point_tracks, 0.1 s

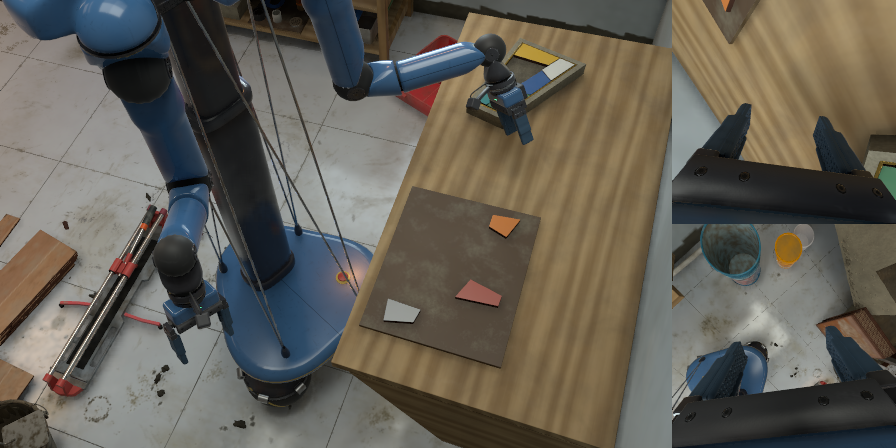R -257 231 1450, 13 78 61, -78 46 -42, 94. L 443 -220 1799, 41 80 44, -25 -37 89, 75. Base. Camera 1511, -8 -55 -83
0: (188.6, 296.4, 1.377)
1: (228.5, 325.6, 1.474)
2: (178.7, 356.2, 1.426)
10: (502.1, 88.9, 1.746)
11: (508.2, 127.3, 1.842)
12: (526.6, 137.5, 1.757)
base: (0.000, 0.000, 0.000)

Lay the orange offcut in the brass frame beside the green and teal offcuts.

0: (188.6, 296.6, 1.377)
1: (228.6, 325.7, 1.474)
2: (178.7, 356.3, 1.426)
10: (501.3, 104.0, 1.721)
11: (502.9, 143.3, 1.818)
12: (526.3, 152.8, 1.737)
